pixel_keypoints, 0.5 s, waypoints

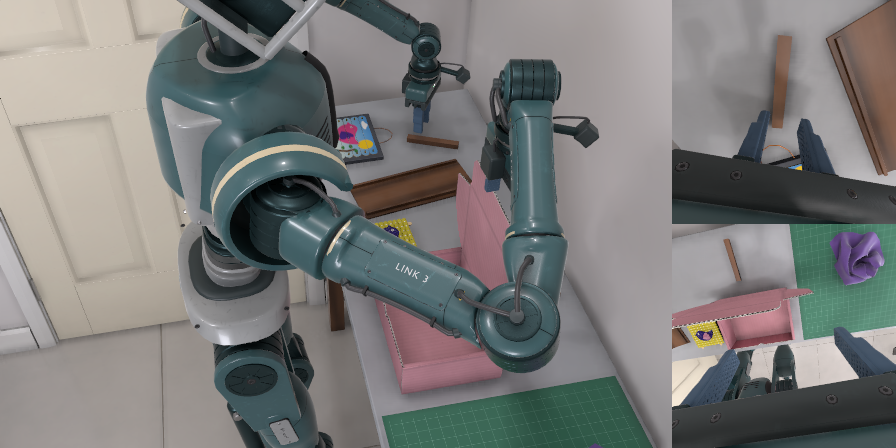R 241 -19 1095, 3 72 69, 23 67 -71, 110. L 194 -232 1786, 3 72 69, -40 64 -66, 33. Base. Camera 1141, -3 -72 -69

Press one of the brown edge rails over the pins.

R681379500 L598290506593367505597346506 B500500500
